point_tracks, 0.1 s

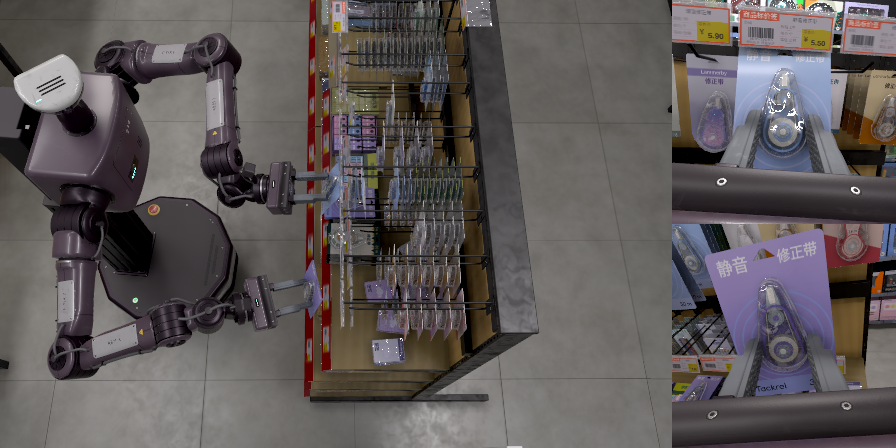R -70 153 1307, 94 -19 28, 26 94 -24, 40. L -29 -82 1324, 98 -2 -22, -6 94 -33, 40. Base. Camera 2490, 2 -37 -93
0: (248.8, 305.1, 1.274)
1: (299.4, 279.7, 1.315)
2: (306.1, 306.1, 1.300)
10: (270.3, 187.6, 1.350)
11: (321.0, 198.4, 1.314)
12: (322.7, 173.7, 1.334)
base: (0.000, 0.000, 0.000)

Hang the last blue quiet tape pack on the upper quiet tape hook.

0: (248.8, 305.1, 1.274)
1: (299.8, 281.1, 1.314)
2: (305.8, 304.6, 1.301)
10: (272.5, 187.3, 1.348)
11: (323.4, 196.8, 1.313)
12: (325.0, 174.5, 1.331)
